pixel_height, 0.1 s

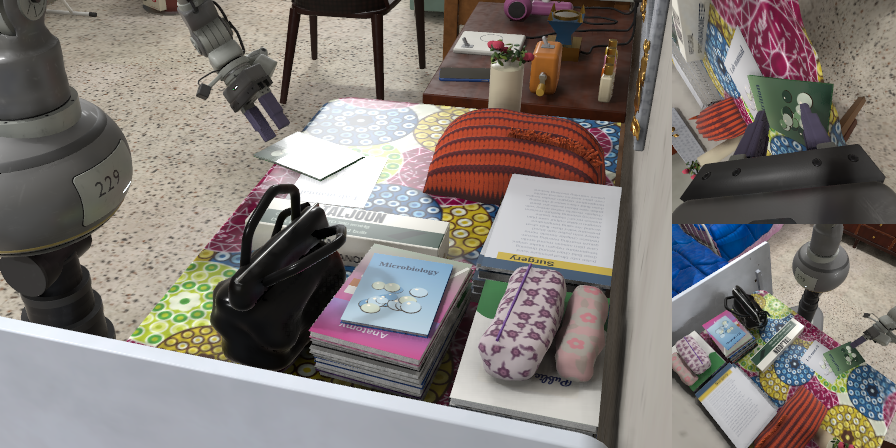R -150 711 1530, 54 72 -43, -57 69 44, 45. Camera 769, -2 52 85, 100 4 0

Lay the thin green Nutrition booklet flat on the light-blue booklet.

R260130041484501480500
